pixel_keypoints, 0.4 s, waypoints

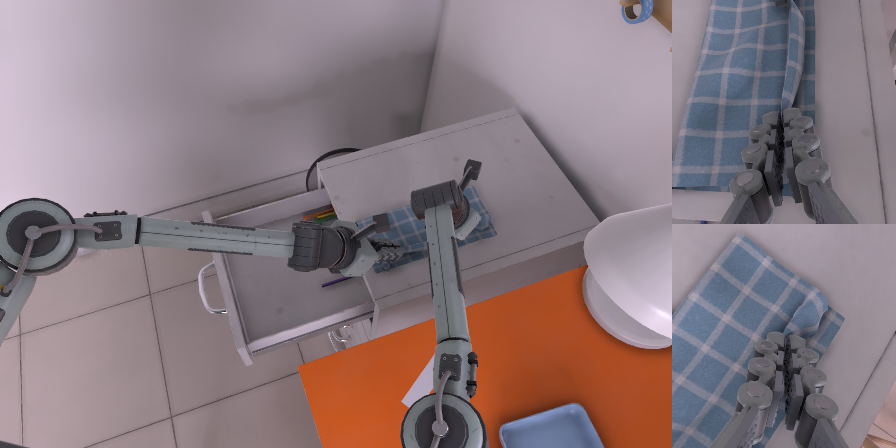R 245 1 967, 40 15 91, 68 62 -40, 2. L 105 49 939, 62 7 78, 51 72 -47, 2. Camera 962, -1 -53 -85

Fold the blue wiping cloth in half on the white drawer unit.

R614477506621490505628498507 L518535500558542501553533499
